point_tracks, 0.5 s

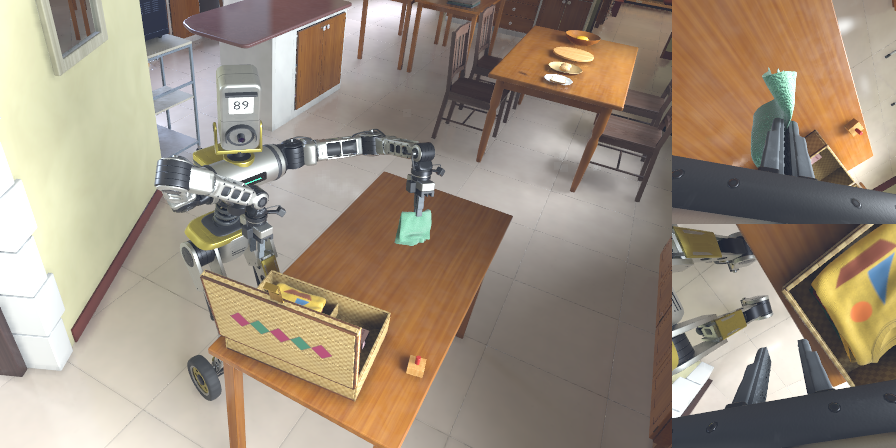R -255 86 1665, -8 80 60, 68 48 -55, 32. L 278 -40 1750, -2 92 39, 32 37 -87, 3. Base. Camera 1287, 8 -80 -60
0: (255.3, 220.0, 1.593)
1: (251.2, 245.8, 1.679)
2: (260.7, 253.9, 1.651)
10: (419.9, 177.4, 1.704)
11: (418.5, 212.5, 1.740)
12: (415.4, 210.0, 1.760)
base: (0.000, 0.000, 0.000)

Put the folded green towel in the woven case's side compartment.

0: (255.6, 220.0, 1.593)
1: (251.4, 245.8, 1.680)
2: (260.9, 253.9, 1.651)
10: (419.9, 176.9, 1.706)
11: (418.6, 212.1, 1.742)
12: (415.4, 209.7, 1.762)
base: (-0.003, 0.000, -0.072)
